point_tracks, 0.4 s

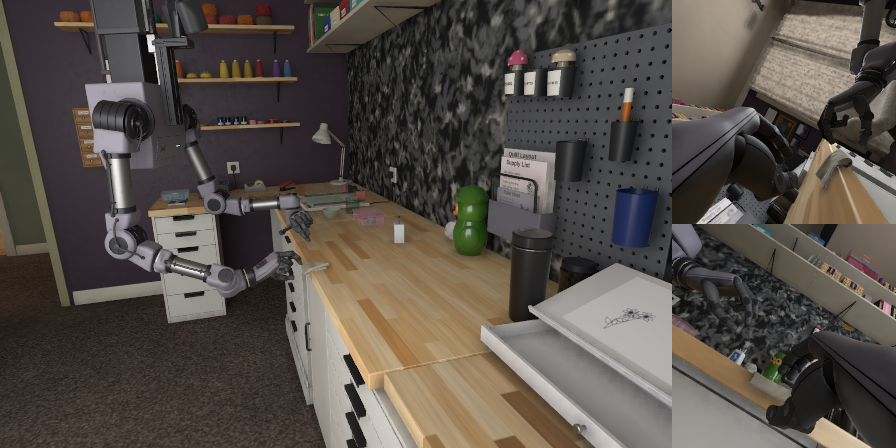R -141 152 1364, 84 32 45, 40 -91 -10, 44, tips 15 18 124, 23 76 125, 5 77 125, -11 40 66, -27 38 60. L -109 45 1482, 50 65 -57, 20 55 81, 19, tips 15 -30 124, 22 -63 126, 5 -64 125, -11 -40 66, -27 -38 59. Base. Camera 495, -4 -97 -26
0: (260.4, 258.2, 1.310)
1: (289.4, 276.7, 1.367)
2: (296.7, 259.6, 1.360)
3: (0.015, 0.018, 0.124)
4: (0.023, 0.076, 0.125)
5: (0.005, 0.077, 0.125)
6: (-0.011, 0.040, 0.066)
7: (-0.027, 0.038, 0.060)
10: (290.9, 214.4, 1.550)
11: (306.6, 238.1, 1.497)
12: (303.9, 232.5, 1.466)
13: (0.015, -0.030, 0.124)
14: (0.022, -0.063, 0.126)
15: (0.005, -0.064, 0.125)
16: (-0.011, -0.040, 0.066)
17: (-0.027, -0.038, 0.059)
base: (0.000, 0.000, 0.000)

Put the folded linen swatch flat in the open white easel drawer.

0: (261.4, 258.2, 1.311)
1: (290.2, 277.0, 1.368)
2: (297.9, 259.2, 1.361)
3: (0.015, 0.016, 0.124)
4: (0.023, 0.077, 0.125)
5: (0.005, 0.078, 0.125)
6: (-0.011, 0.040, 0.065)
7: (-0.027, 0.038, 0.059)
10: (290.9, 214.5, 1.550)
11: (306.6, 238.1, 1.497)
12: (303.8, 232.5, 1.466)
13: (0.015, -0.031, 0.124)
16: (-0.012, -0.040, 0.065)
